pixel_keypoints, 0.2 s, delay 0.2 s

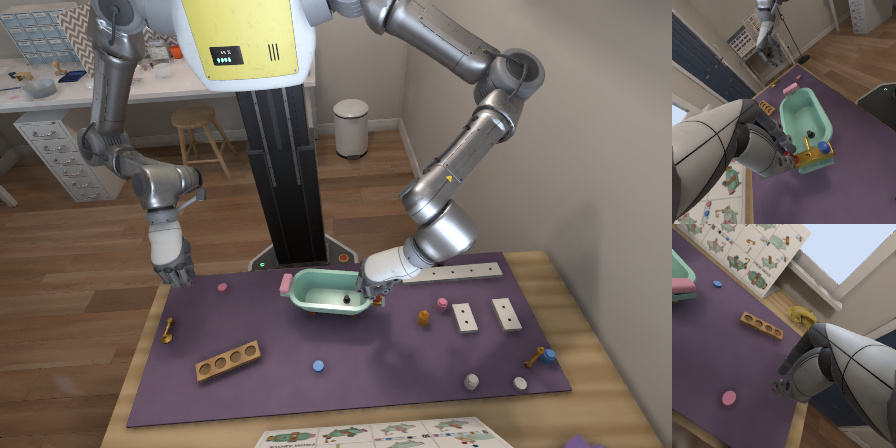R -346 127 819, 5 69 72, 15 71 -69, 2, tips 16 37 134, 17 63 135, 7 47 80, -11 44 71. L 88 145 747, 0 69 72, 100 -4 4, 4, tips 16 -36 135, 26 -54 135, 7 -59 135, -11 -47 60. Base. Camera 780, -5 -69 -72

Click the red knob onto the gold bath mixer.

R334529500355571503353586497t500500500i500500500m500500500r500501500 L544548504544599503536600504t497487496i499503499m499508496r500500500 B500500500
